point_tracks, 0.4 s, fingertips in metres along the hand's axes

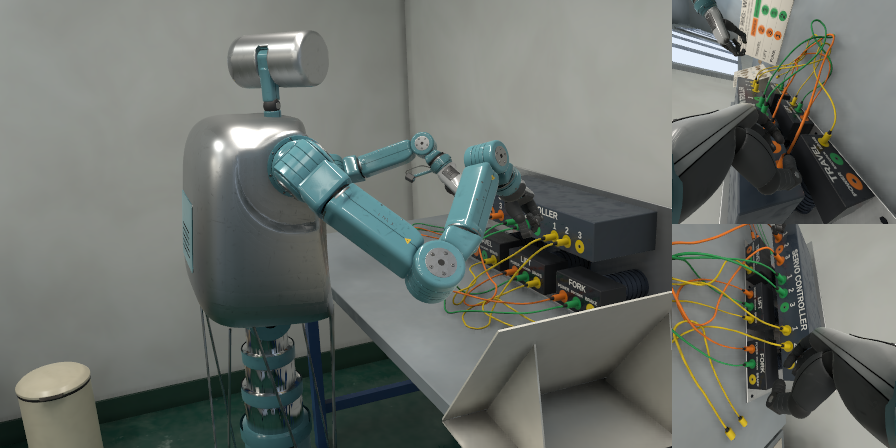R 424 25 1437, 43 90 2, 50 -26 82, 12, tips 17 28 106, 17 66 108, 6 43 74. L 373 -39 1862, 54 76 38, -33 -23 92, 12, tips 17 -28 107, 17 -66 108, 7 -44 74. Base. Camera 653, -7 -96 -26
0: (510.0, 183.9, 1.434)
1: (532.0, 236.9, 1.424)
2: (535.9, 232.7, 1.450)
3 thumb: (0.017, 0.028, 0.106)
4 index: (0.017, 0.066, 0.108)
5 middle: (0.006, 0.043, 0.074)
10: (449.6, 174.7, 1.817)
11: (467.1, 207.5, 1.877)
12: (473.1, 209.9, 1.847)
13 thumb: (0.017, -0.028, 0.107)
14 index: (0.017, -0.066, 0.108)
15 middle: (0.007, -0.044, 0.074)
base: (0.000, 0.000, 0.000)

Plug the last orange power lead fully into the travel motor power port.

0: (528.1, 154.4, 1.444)
1: (551.2, 206.2, 1.426)
2: (556.4, 202.8, 1.450)
3 thumb: (0.017, 0.027, 0.106)
10: (436.2, 171.5, 1.802)
11: (454.3, 204.8, 1.862)
12: (460.1, 207.1, 1.832)
13 thumb: (0.017, -0.028, 0.106)
14 index: (0.018, -0.067, 0.108)
